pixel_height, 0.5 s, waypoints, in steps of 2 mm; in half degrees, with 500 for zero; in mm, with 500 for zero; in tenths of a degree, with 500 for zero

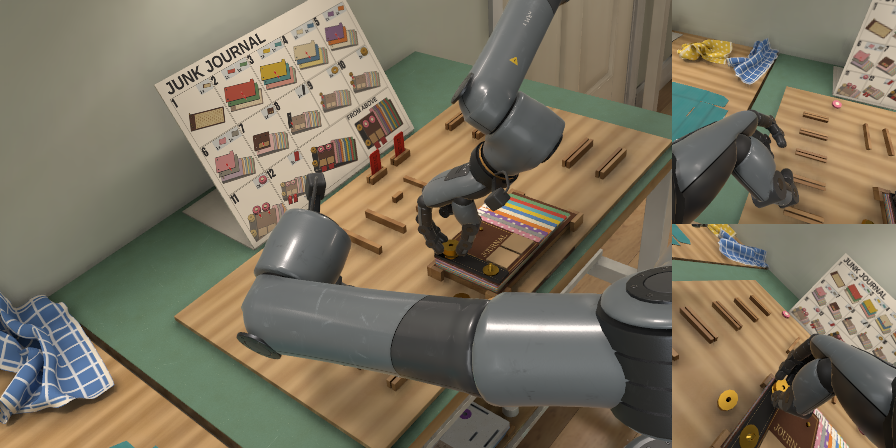R 61 709 846, 0 100 0, -86 0 51, 16, tips 17 30 123, 25 60 125, 6 63 124, -14 43 56. L -107 639 674, 42 78 47, 90 -39 -17, 18, tips 17 -22 107, 26 -70 109, 6 -44 75, -13 -40 67. Base. Camera 1581, -9 61 79, 99 14 0

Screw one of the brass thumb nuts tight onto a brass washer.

R450241436501580499486t502519494i499489496m500492496r500500500 L322304471500500500501t500500500i500500500m500500499r500500500 B500500500
